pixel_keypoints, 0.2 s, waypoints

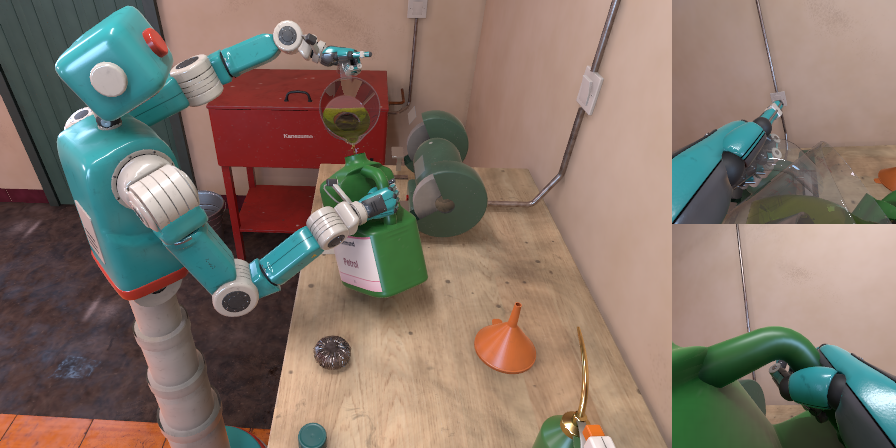R 109 -70 927, 45 -36 82, 81 -22 -54, 0, tips 24 43 67, 13 23 47, 4 22 47, -6 19 44, -14 19 43. L 46 -289 956, 50 87 -5, -85 48 -20, 0, tips 42 -63 52, 14 -25 42, 3 -25 40, -8 -25 38, -19 -29 37. Camera 1657, -1 -80 -60

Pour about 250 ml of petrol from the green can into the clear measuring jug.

R531474498550446499559443499t499504498i502507488m500507489r499509491l500509486 L492207499518286499526280499t500500500i501498497m500498496r500498497l500499499
